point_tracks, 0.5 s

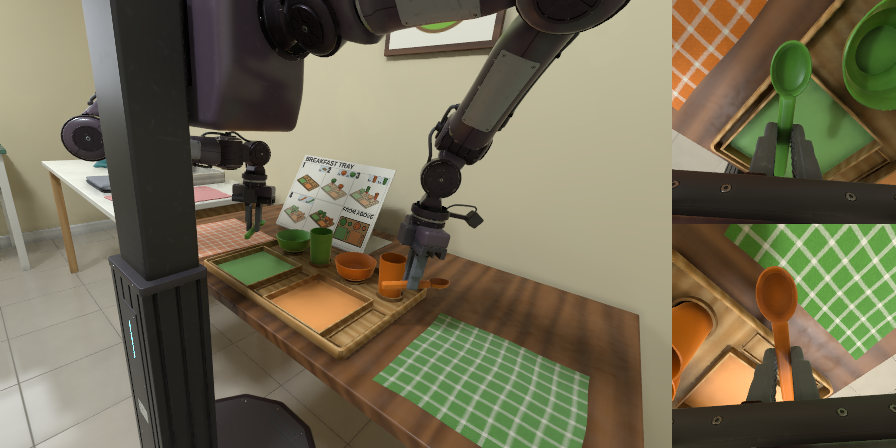R 148 112 637, -18 94 29, 14 31 -94, 13. L -238 9 927, -8 98 20, 99 9 -5, 13. Base. Camera 415, 7 -95 -31
0: (425.8, 222.7, 0.603)
1: (407.0, 275.9, 0.653)
2: (412.9, 284.0, 0.622)
10: (253.5, 184.4, 0.903)
11: (257.9, 226.6, 0.926)
12: (246.7, 225.6, 0.928)
base: (0.000, 0.000, 0.000)

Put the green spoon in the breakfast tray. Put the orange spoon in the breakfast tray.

0: (410.4, 226.7, 0.596)
1: (392.7, 282.6, 0.636)
2: (398.2, 287.5, 0.619)
10: (263.5, 190.3, 0.854)
11: (263.9, 234.7, 0.875)
12: (257.4, 233.4, 0.881)
